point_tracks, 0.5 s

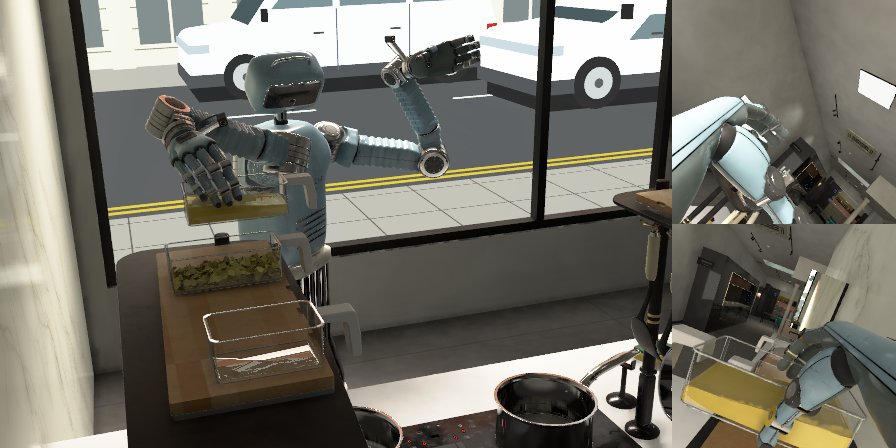R -183 -47 1359, 44 89 6, 23 -4 -97, 81, tips 16 41 128, 24 140 127, 6 138 127, -12 138 122, -28 149 106. L 269 -426 1970, -23 25 -94, -93 24 29, 108, tips 16 -23 126, 25 -155 127, 7 -155 127, -11 -156 122, -28 -156 103. Camera 1050, -3 -95 -32
0: (195.6, 131.9, 1.351)
1: (224.6, 197.8, 1.408)
2: (230.6, 193.2, 1.309)
3: (0.016, 0.041, 0.128)
4: (0.024, 0.140, 0.127)
5: (0.006, 0.138, 0.127)
6: (-0.012, 0.138, 0.122)
7: (-0.028, 0.149, 0.106)
10: (448.8, 48.2, 2.083)
11: (419.4, 58.0, 1.988)
12: (469.5, 42.2, 1.951)
13: (0.016, -0.023, 0.126)
14: (0.025, -0.155, 0.127)
15: (0.007, -0.155, 0.127)
16: (-0.011, -0.156, 0.122)
17: (-0.028, -0.156, 0.103)

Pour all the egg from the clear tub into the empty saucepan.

0: (273.2, 124.0, 1.399)
1: (300.0, 188.5, 1.443)
2: (301.9, 184.8, 1.357)
3: (0.016, 0.062, 0.129)
4: (0.024, 0.122, 0.128)
5: (0.006, 0.129, 0.127)
6: (-0.011, 0.132, 0.123)
7: (-0.028, 0.147, 0.108)
10: (449.4, 48.2, 2.084)
11: (420.0, 58.0, 1.990)
12: (470.1, 42.2, 1.953)
